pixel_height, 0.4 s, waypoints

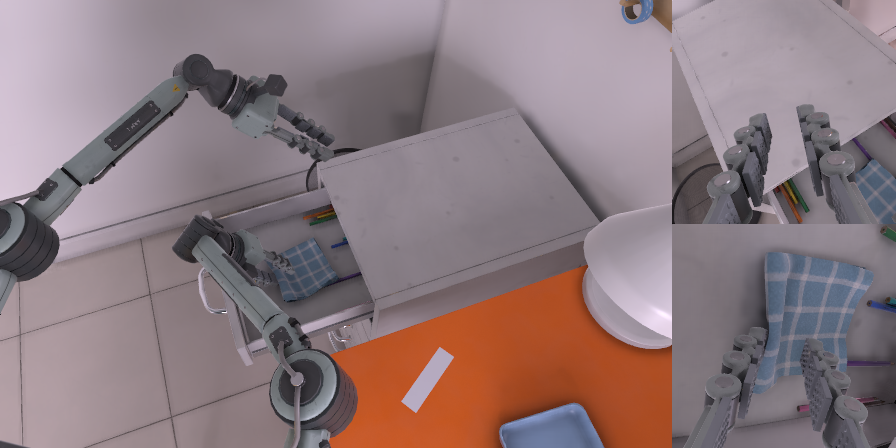R -124 909 456, 43 88 20, 80 -47 38, 30. L -31 681 592, 78 63 -4, -4 -1 -100, 24. Camera 962, -1 85 53, 100 1 0

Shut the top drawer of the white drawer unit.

R268264095 L321144282
